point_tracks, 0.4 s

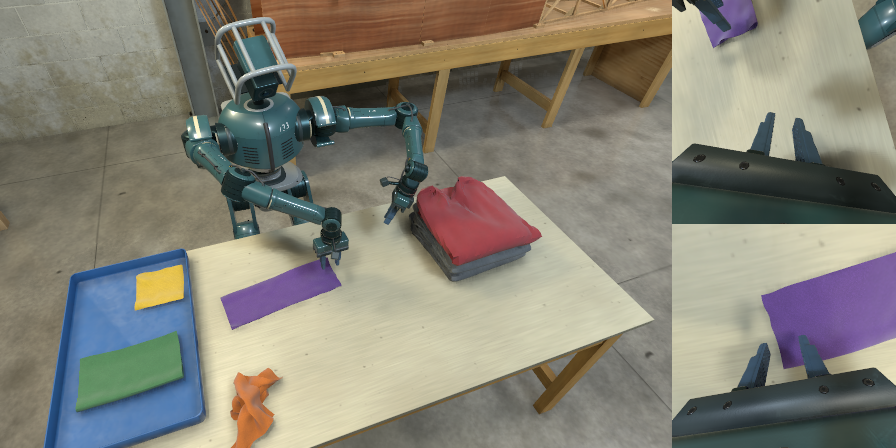R -20 137 1404, -4 72 69, -93 24 -29, 41. L 187 -20 1466, -40 75 54, 14 -53 84, 26. Base. Camera 1938, 0 -71 -70
0: (330.0, 238.3, 1.321)
1: (337.2, 260.1, 1.413)
2: (320.9, 264.7, 1.395)
10: (402.8, 191.3, 1.401)
11: (386.9, 214.1, 1.485)
12: (386.5, 220.7, 1.446)
base: (0.000, 0.000, 0.000)

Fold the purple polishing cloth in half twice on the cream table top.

0: (329.7, 240.6, 1.327)
1: (337.5, 261.9, 1.420)
2: (320.1, 267.0, 1.400)
10: (402.8, 191.2, 1.401)
11: (386.9, 214.1, 1.484)
12: (386.4, 220.7, 1.446)
